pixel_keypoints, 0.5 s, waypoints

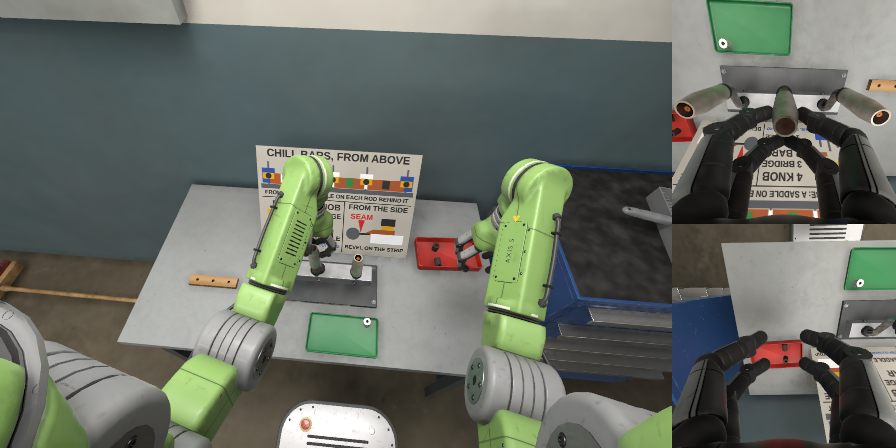R 319 84 701, 0 57 82, -100 -7 4, 35, tips 18 -26 146, 18 26 146, -18 26 146, -18 -25 146. L -53 58 773, 0 57 82, -100 -7 4, 23, tips 18 20 146, 18 -19 146, -18 -4 146, -18 6 146. Base. Head 5 55. Camera 1665, 0 -57 -82

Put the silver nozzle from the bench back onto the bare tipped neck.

R661511500653555500625553500t500500500i500500500m500500500r500500500 L475496516473536514484538514t500483493i500524490m500526485r500475486 B500500500 E500500
